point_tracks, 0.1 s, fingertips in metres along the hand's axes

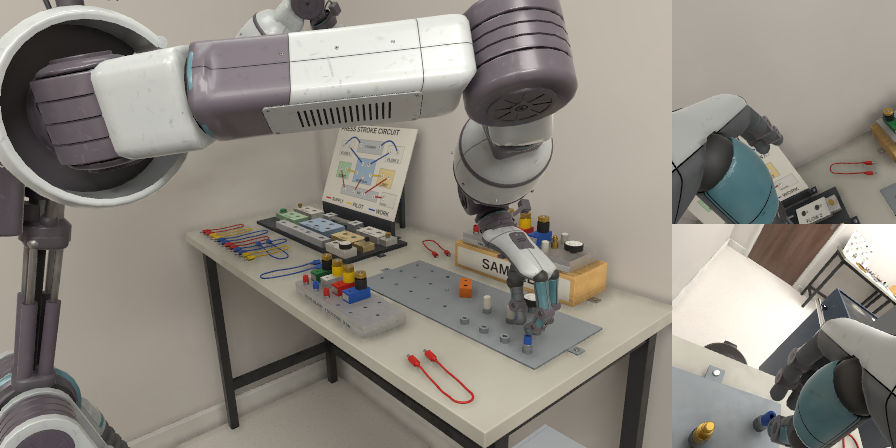R 348 172 915, 2 98 21, 34 19 -92, 17, tips 21 40 153, 34 76 155, 9 77 155. L 53 -347 1306, 7 96 29, -78 23 -58, 119, tips 22 14 152, 30 -130 154, 6 -130 154. Camera 1372, -7 -96 -29
0: (530.6, 254.2, 0.890)
1: (519.8, 314.4, 0.932)
2: (533.9, 321.7, 0.898)
3 thumb: (0.021, 0.040, 0.153)
4 index: (0.034, 0.076, 0.155)
5 middle: (0.009, 0.077, 0.155)
10: (352.7, 39.9, 1.272)
11: (334.5, 91.1, 1.266)
12: (375.4, 86.9, 1.346)
13 thumb: (0.022, 0.014, 0.152)
14 index: (0.030, -0.130, 0.154)
15 middle: (0.006, -0.130, 0.154)

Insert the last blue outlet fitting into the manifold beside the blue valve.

0: (530.5, 256.3, 0.891)
1: (519.6, 316.3, 0.933)
2: (533.9, 323.8, 0.899)
3 thumb: (0.021, 0.039, 0.154)
4 index: (0.034, 0.077, 0.154)
10: (352.7, 39.9, 1.272)
11: (334.5, 91.1, 1.266)
12: (375.3, 86.9, 1.346)
